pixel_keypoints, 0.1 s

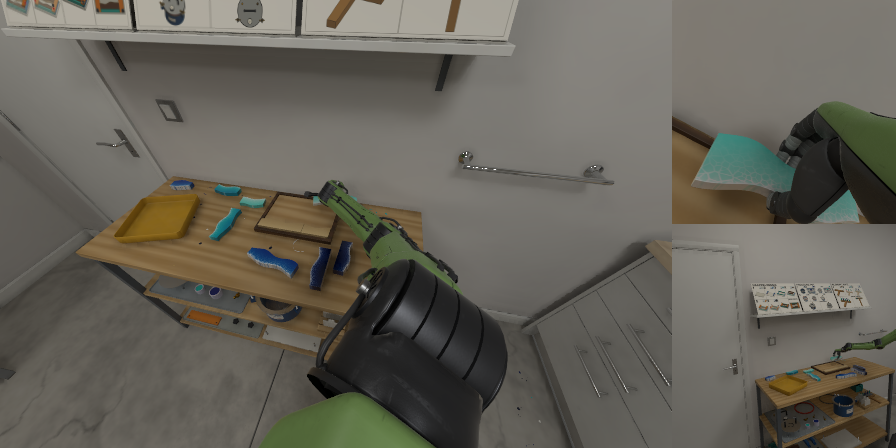R -19 -107 959, -5 44 90, 23 -87 44, 29, tips 14 24 124, 22 68 125, 5 70 125, -10 43 56. Base. Head -57 46. Camera 1540, 0 -70 -72

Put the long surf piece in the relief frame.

R488433494486468490489458486t503532488i499484495m500482493r500500500 B500500500
